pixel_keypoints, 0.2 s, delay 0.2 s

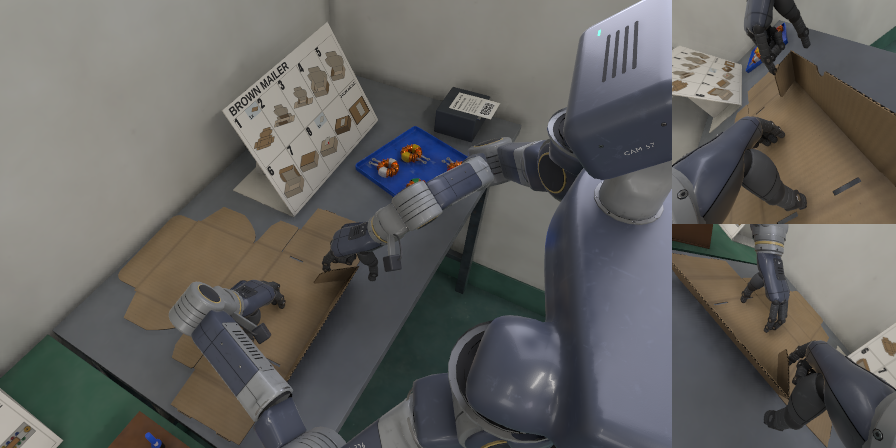R 28 100 1050, 2 65 76, -98 -13 14, 51, tips 15 2 124, 15 92 125, 6 43 74, -10 40 66, -21 39 60. L -144 198 1043, 5 64 76, -50 68 -54, 89, tips 15 6 124, 21 -98 125, 3 -98 124, -12 -99 122, -28 -99 105. Base. Camera 922, -6 -66 -75

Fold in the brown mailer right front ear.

R507523505521581505494573504t500509488i500489487m500500500r500501500l500500500 L421604511416683510444624507t500498501i500501500m502499501r500499500l500499500 B500500500
